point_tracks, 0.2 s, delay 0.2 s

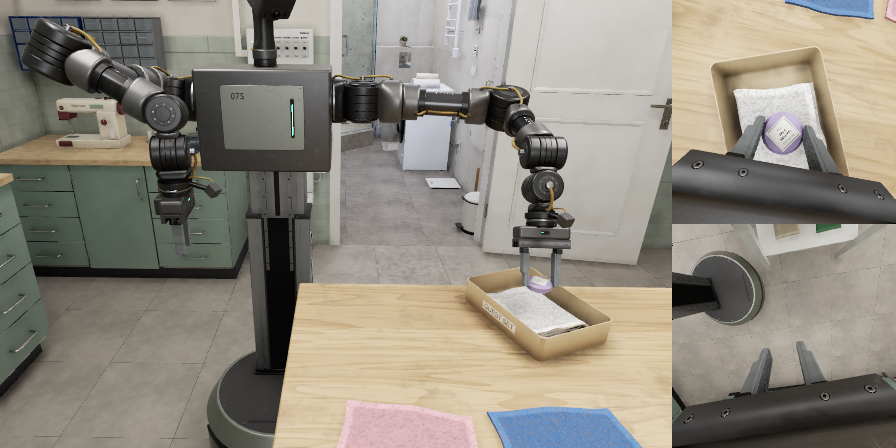R -338 46 1059, 0 92 39, 6 39 -92, 35. L 452 127 1062, -3 100 -3, -100 -3 5, 52. Camera 632, 1 -92 -39
0: (175.5, 192.5, 1.012)
1: (185.1, 238.6, 1.084)
2: (179.4, 249.2, 1.034)
10: (540.2, 226.0, 1.065)
11: (522.4, 279.5, 1.064)
12: (555.8, 280.7, 1.060)

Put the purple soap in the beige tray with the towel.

0: (175.5, 192.6, 1.012)
1: (185.1, 238.7, 1.084)
2: (179.3, 249.4, 1.034)
10: (533.9, 242.8, 1.086)
11: (518.6, 295.4, 1.083)
12: (547.3, 296.5, 1.080)
